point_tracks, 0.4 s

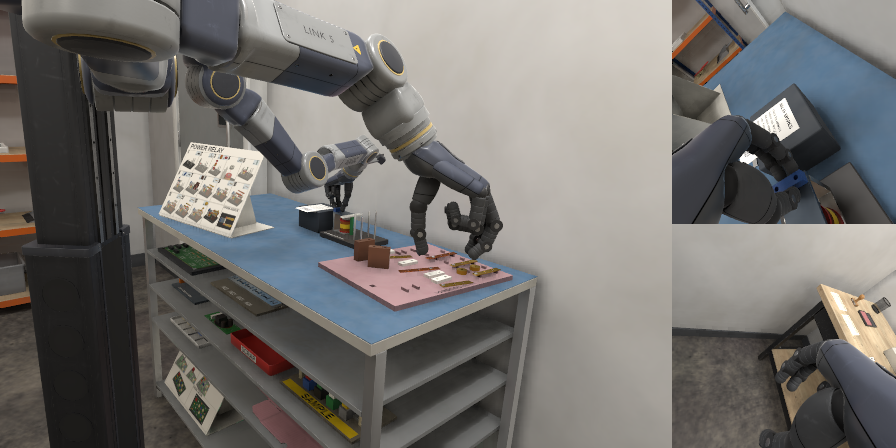R 145 28 602, -3 97 25, 100 3 0, 49, tips 15 14 125, 24 79 126, 6 78 125, -10 40 66, -21 40 60. L 13 -57 1547, -6 95 30, 63 27 -73, 11, tips 14 -33 124, 24 -59 125, 6 -59 125, -10 -43 56, -22 -42 51. Base. Camera 428, 4 -97 -25
0: (456.1, 151.1, 0.572)
1: (420.4, 243.7, 0.601)
2: (473.8, 245.5, 0.602)
3: (0.015, 0.014, 0.125)
4: (0.024, 0.079, 0.126)
5: (0.006, 0.078, 0.125)
6: (-0.010, 0.040, 0.066)
7: (-0.021, 0.040, 0.060)
10: (341.2, 170.1, 1.511)
11: (341.9, 206.8, 1.536)
12: (336.0, 204.6, 1.558)
13: (0.014, -0.033, 0.124)
14: (0.024, -0.059, 0.125)
15: (0.006, -0.059, 0.125)
16: (-0.010, -0.043, 0.056)
17: (-0.022, -0.042, 0.051)
base: (0.000, 0.000, 0.000)

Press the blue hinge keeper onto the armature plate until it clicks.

0: (456.1, 151.0, 0.572)
1: (420.4, 243.6, 0.601)
2: (473.8, 245.3, 0.602)
3: (0.015, 0.014, 0.124)
7: (-0.022, 0.040, 0.059)
10: (341.2, 170.2, 1.512)
11: (343.3, 207.5, 1.531)
12: (334.6, 204.3, 1.564)
13: (0.015, -0.024, 0.125)
14: (0.024, -0.065, 0.125)
15: (0.006, -0.065, 0.125)
16: (-0.010, -0.041, 0.062)
17: (-0.022, -0.041, 0.055)
